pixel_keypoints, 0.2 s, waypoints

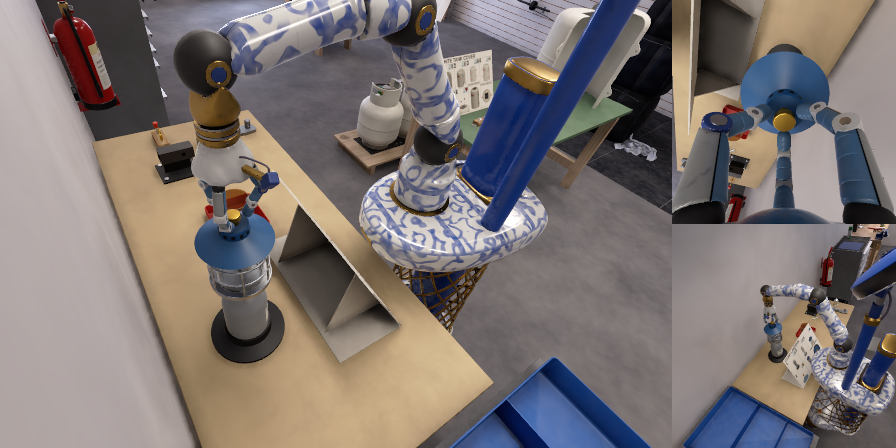R -176 -18 617, -8 70 71, -88 28 -38, 34, tips 0 -25 146, 22 12 147, -21 12 147. Base. Camera 839, 10 -70 -71

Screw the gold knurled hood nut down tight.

R386396500411473509381495493t500501500i500500500m500500500 B500500500
